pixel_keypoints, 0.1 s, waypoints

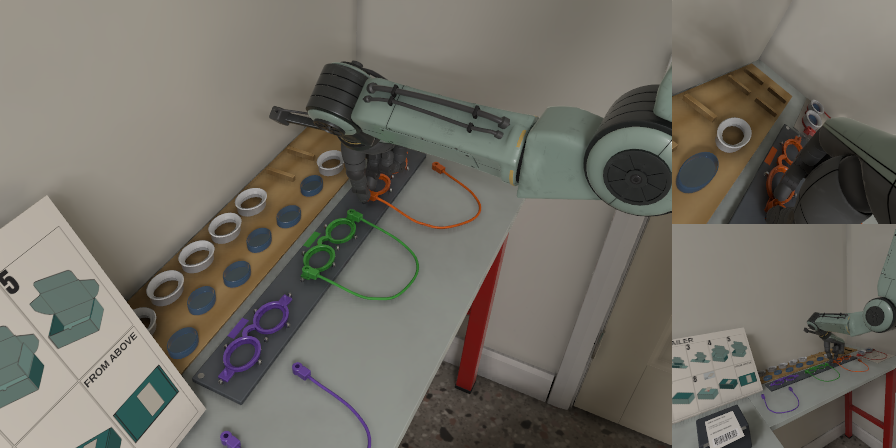R 50 -58 1040, 2 74 67, 46 -60 65, 0, tips 20 42 148, 22 69 149, 8 54 77, -13 51 68. Base. Camera 1428, 0 -75 -66

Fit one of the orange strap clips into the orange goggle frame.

R533344499529446501534437498t501505499i501496499m500500500r500500500 B500500500
